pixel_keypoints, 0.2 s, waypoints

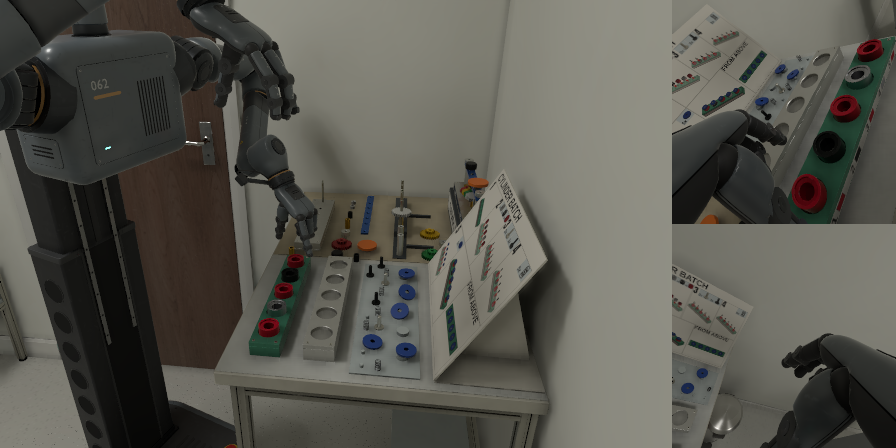R -118 -174 726, 0 90 43, 89 19 -41, 96, tips 17 -13 122, 29 106 123, 6 107 125, -18 107 121. L -95 43 1206, -1 90 43, -75 -29 60, 70, tips 17 12 122, 29 -104 124, 6 -44 79, -13 -40 66. Base. Camera 645, 0 -90 -43

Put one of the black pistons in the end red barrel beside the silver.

R411183500385312500451324500t500500500 L458456500448518498472533501t501499500i500501500m500501496r500500500 B500500500
